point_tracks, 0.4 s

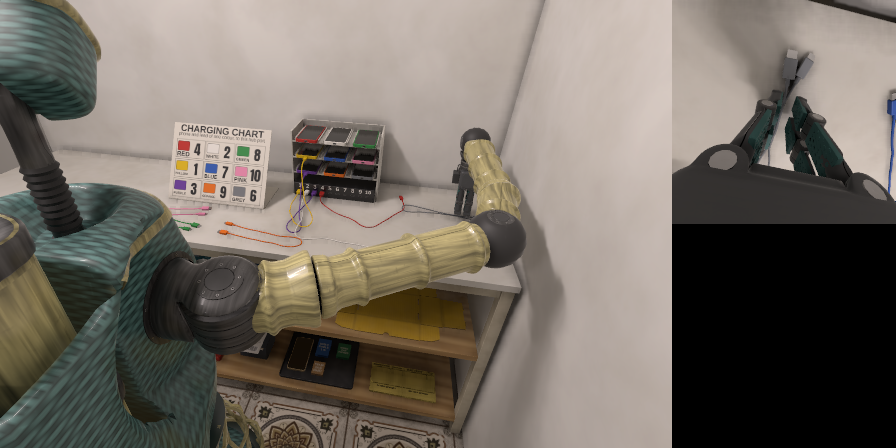R 430 -54 1211, 2 85 52, -28 51 -81, 16. Base. Camera 1392, 3 -84 -54
0: (467.8, 174.5, 1.148)
1: (461.7, 204.7, 1.226)
2: (461.7, 209.7, 1.197)
base: (0.000, 0.000, 0.000)

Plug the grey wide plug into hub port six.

0: (461.6, 178.1, 1.161)
1: (454.0, 207.4, 1.241)
2: (454.0, 212.5, 1.211)
